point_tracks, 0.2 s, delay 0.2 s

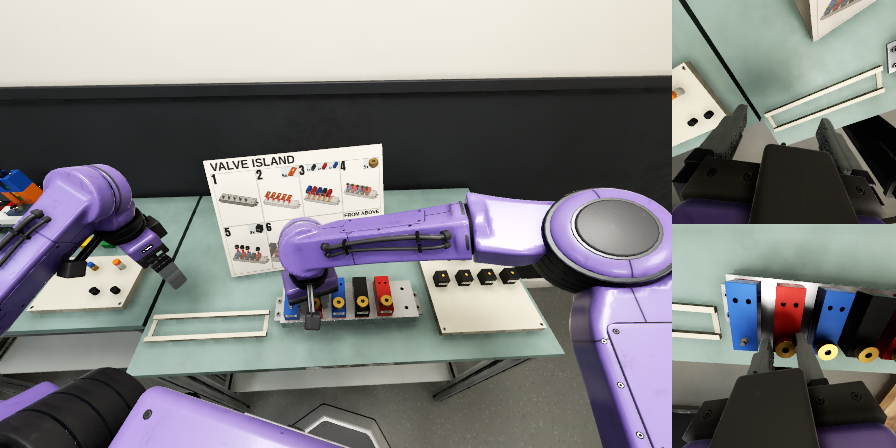R -47 172 553, 0 66 75, 95 -24 21, 31. L -359 93 532, 0 66 75, 84 41 -36, 92. Base. Head 14 49. Camera 608, 0 -66 -75
0: (308.4, 274.3, 0.463)
1: (301.4, 306.6, 0.548)
2: (324.4, 299.3, 0.558)
10: (126.2, 230.8, 0.442)
11: (178.3, 281.0, 0.512)
12: (145.9, 255.5, 0.552)
base: (0.000, 0.000, 0.000)
head: (0.249, 0.849)

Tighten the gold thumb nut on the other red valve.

0: (308.6, 274.7, 0.464)
1: (309.5, 314.6, 0.537)
2: (316.4, 292.3, 0.570)
10: (126.3, 230.8, 0.442)
11: (178.3, 281.1, 0.512)
12: (145.9, 255.5, 0.552)
